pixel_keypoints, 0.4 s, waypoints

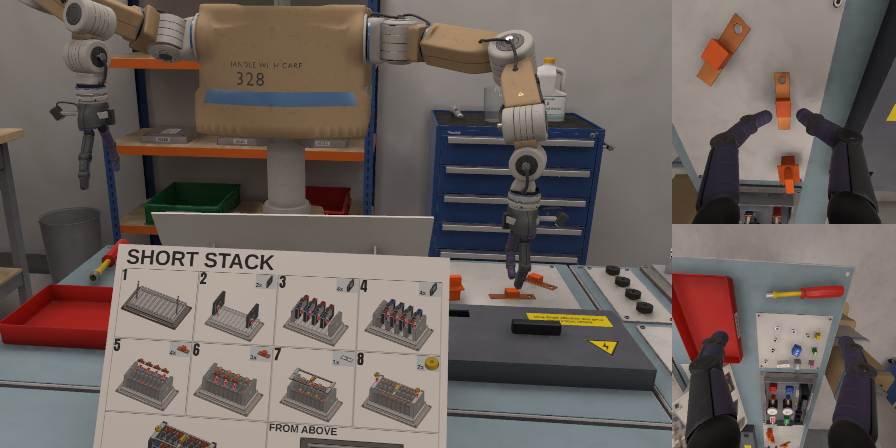R -488 -105 1275, -1 95 32, 9 -32 94, 126, tips 0 -74 146, 0 74 147. L 360 106 1232, -1 95 32, 0 32 -95, 28, tips 0 23 146, 0 -22 146. Base. Camera 537, 1 -95 -32

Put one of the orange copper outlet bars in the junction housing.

R259337500t500500500i500500500 L680511507t500500500i500500500 B500500500
